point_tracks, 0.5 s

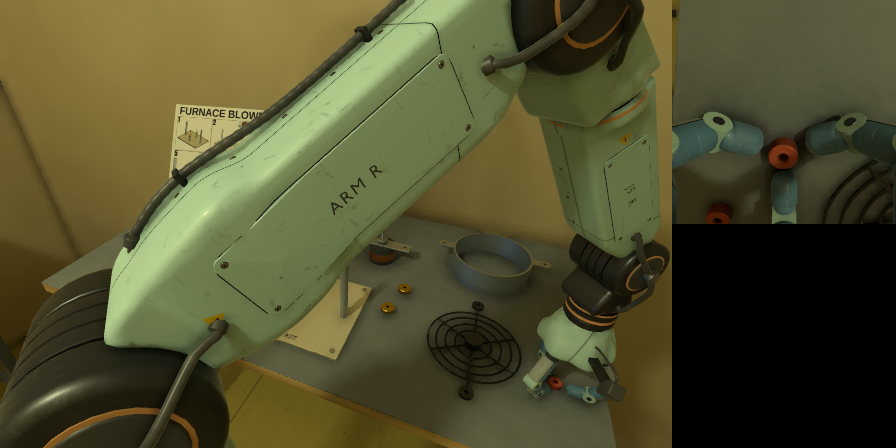R 337 250 592, 0 85 53, -81 -31 49, 32, tips 0 -24 132, 21 12 132, -21 12 132. Base. Camera 526, 0 -85 -53
0: (578.6, 330.3, 0.528)
1: (571.1, 393.2, 0.579)
2: (534.5, 376.0, 0.604)
3: (0.000, -0.024, 0.132)
4: (0.021, 0.012, 0.132)
5: (-0.021, 0.012, 0.132)
base: (0.000, 0.000, 0.000)

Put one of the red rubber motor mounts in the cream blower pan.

0: (578.6, 330.7, 0.528)
1: (565.0, 390.8, 0.582)
2: (540.2, 379.2, 0.600)
3: (0.000, -0.017, 0.132)
4: (0.013, 0.007, 0.132)
5: (-0.013, 0.007, 0.132)
